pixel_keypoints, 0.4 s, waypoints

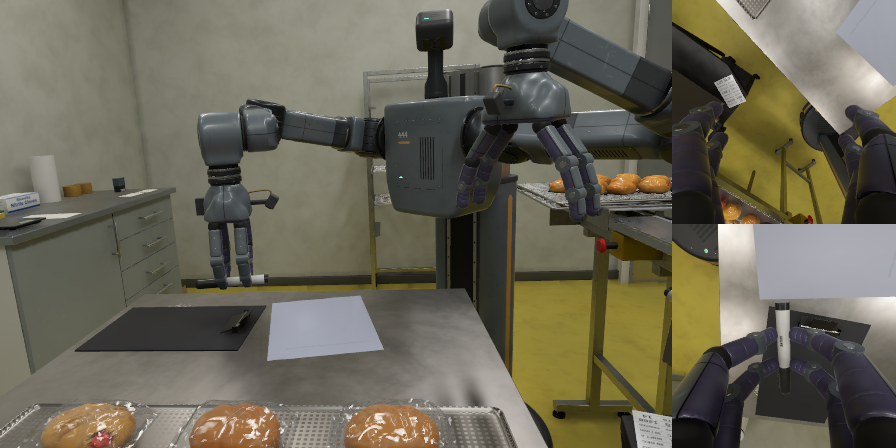R -190 100 889, 6 98 21, 10 20 -97, 12, tips 22 -16 176, 22 15 176, -22 16 176, -22 -16 176. L 271 -33 681, 5 98 20, -63 -12 76, 151, tips 22 88 176, 22 -88 176, -22 -88 176, -22 88 176. Camera 1192, -5 -98 -20

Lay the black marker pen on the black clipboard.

R381514517389601509386607523t500505498i500493498m500493498r500507498 L687339500
